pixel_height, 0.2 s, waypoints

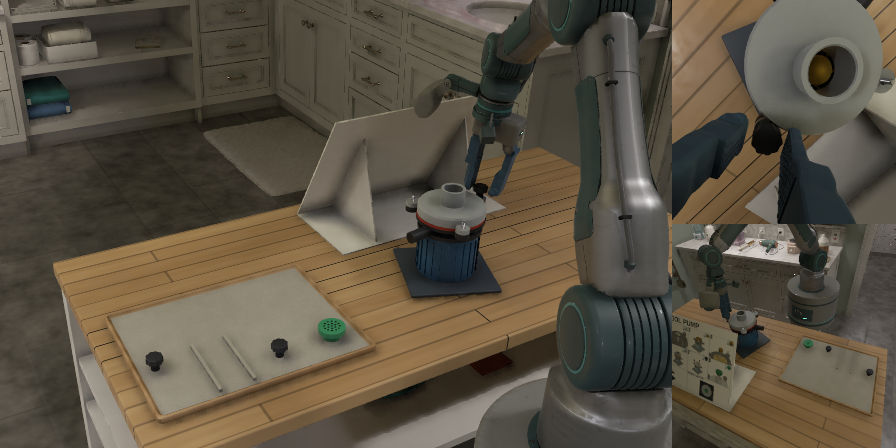R 272 637 1337, -12 99 7, -85 -14 50, 34. Camera 805, 1 48 88, 100 -2 0

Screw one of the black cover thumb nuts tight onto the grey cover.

R473183167500438500500
